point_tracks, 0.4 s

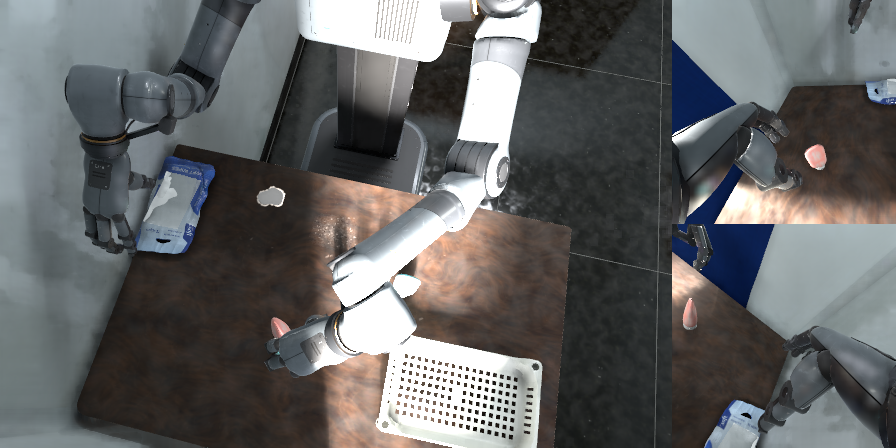R -332 -15 826, 0 34 94, -23 92 -33, 96, tips 17 -13 122, 29 106 124, 6 107 125, -18 107 121. L -60 183 808, -10 12 99, 86 -49 15, 57, tips 17 -10 124, 27 -84 125, 6 -84 125, -13 -40 67. Camera 1019, 0 -34 -94
0: (103.8, 184.4, 0.713)
1: (148.0, 182.9, 0.845)
2: (122.8, 246.4, 0.807)
3: (0.017, -0.013, 0.122)
4: (0.029, 0.106, 0.124)
5: (0.006, 0.107, 0.125)
6: (-0.018, 0.107, 0.121)
10: (300.9, 343.8, 0.690)
11: (318.6, 322.7, 0.814)
12: (277.4, 347.7, 0.803)
13: (0.017, -0.010, 0.124)
14: (0.027, -0.084, 0.125)
15: (0.006, -0.084, 0.125)
16: (-0.013, -0.040, 0.067)

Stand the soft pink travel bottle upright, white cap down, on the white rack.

0: (104.0, 184.1, 0.712)
1: (148.2, 182.6, 0.844)
2: (123.1, 246.1, 0.806)
10: (279.2, 347.8, 0.740)
11: (298.9, 327.4, 0.865)
12: (258.4, 348.5, 0.853)
